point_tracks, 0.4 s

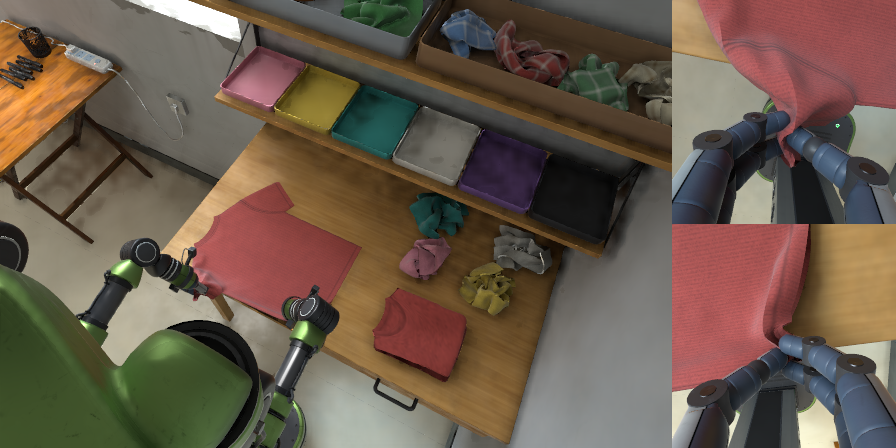R -96 280 1226, 2 44 90, 86 44 -24, 0, tips 0 -6 145, 12 5 146, -12 5 146. L -406 187 1248, 4 42 91, 93 31 -19, 0, tips 0 10 144, 12 -4 146, -12 -3 146. Base. Camera 2017, 1 -50 -86
0: (296.9, 310.7, 1.118)
1: (298.2, 319.8, 1.228)
2: (304.1, 323.3, 1.224)
3: (0.000, -0.006, 0.145)
4: (0.012, 0.005, 0.146)
5: (-0.012, 0.005, 0.146)
10: (179.4, 275.0, 1.139)
11: (197.7, 288.9, 1.246)
12: (191.7, 286.6, 1.250)
13: (0.000, 0.010, 0.144)
14: (0.012, -0.004, 0.146)
15: (-0.012, -0.003, 0.146)
base: (0.000, 0.000, 0.000)

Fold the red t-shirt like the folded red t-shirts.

0: (303.8, 298.5, 1.129)
1: (300.3, 315.7, 1.228)
2: (306.2, 319.1, 1.223)
3: (0.000, 0.025, 0.125)
4: (0.012, -0.018, 0.133)
5: (-0.012, -0.018, 0.133)
10: (189.4, 255.1, 1.143)
11: (203.1, 276.0, 1.243)
12: (197.0, 273.6, 1.246)
13: (0.000, -0.019, 0.127)
14: (0.012, 0.018, 0.133)
15: (-0.012, 0.020, 0.133)
